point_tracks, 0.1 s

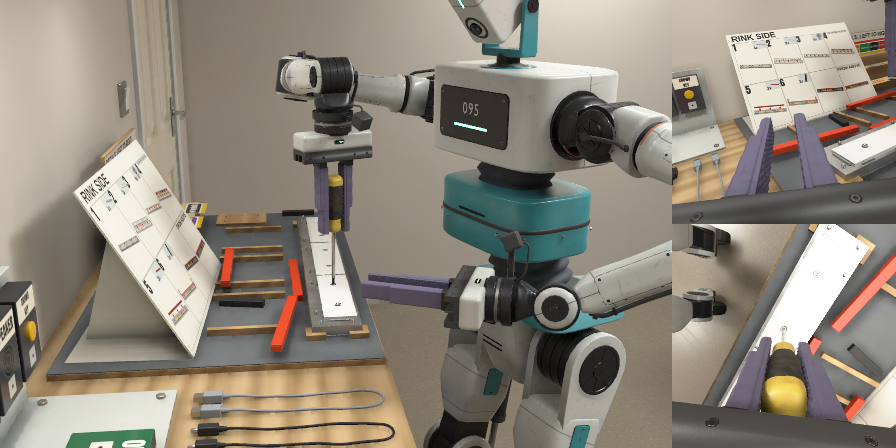R -4 2 1344, 1 96 28, -90 13 -42, 29. L 55 90 1116, -94 -8 33, 34 -27 90, 24. Base. Camera 531, -1 -96 -28
0: (332.2, 156.9, 1.311)
1: (345.2, 222.2, 1.355)
2: (320.3, 225.9, 1.334)
10: (453.9, 293.9, 1.076)
11: (376.7, 279.5, 1.135)
12: (367.9, 289.8, 1.096)
base: (0.000, 0.000, 0.000)

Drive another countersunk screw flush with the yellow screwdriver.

0: (331.0, 158.7, 1.311)
1: (342.7, 225.6, 1.345)
2: (320.7, 225.9, 1.345)
10: (453.6, 294.0, 1.076)
11: (376.4, 279.7, 1.135)
12: (367.5, 290.0, 1.096)
